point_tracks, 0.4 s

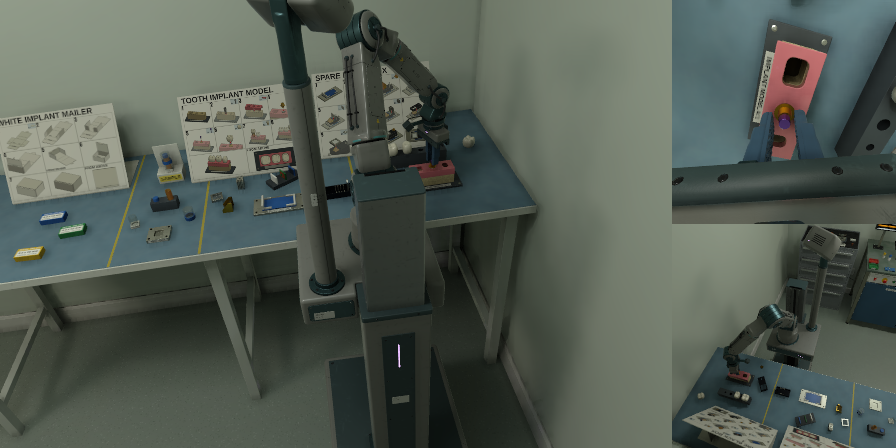R 309 -209 1693, 9 77 64, -43 -54 72, 21. Base. Camera 1032, -10 -77 -63
0: (432.2, 124.7, 1.617)
1: (435.0, 160.8, 1.678)
2: (427.8, 155.0, 1.708)
base: (0.000, 0.000, 0.000)

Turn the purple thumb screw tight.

0: (432.4, 124.5, 1.618)
1: (437.9, 158.0, 1.689)
2: (425.0, 157.4, 1.699)
